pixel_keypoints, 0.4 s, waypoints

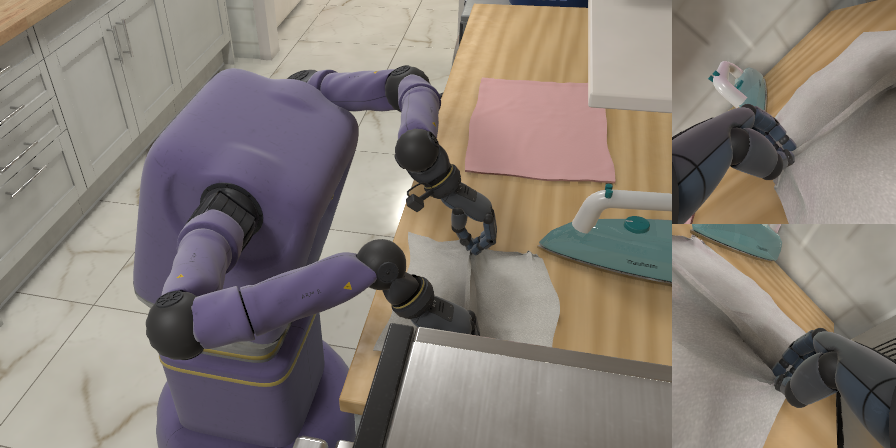R 176 192 1080, 8 79 61, 97 7 -22, 0, tips 17 38 102, 26 48 104, 7 48 104. L 237 35 1236, 7 79 60, -97 -8 22, 0, tips 18 -38 104, 26 -48 105, 7 -48 105. Camera 1730, -6 -79 -61

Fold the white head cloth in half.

R615600499606684499619686499t500495503i500500502m500501502 L637445500627528501641530500t503476487i500518490m500508496
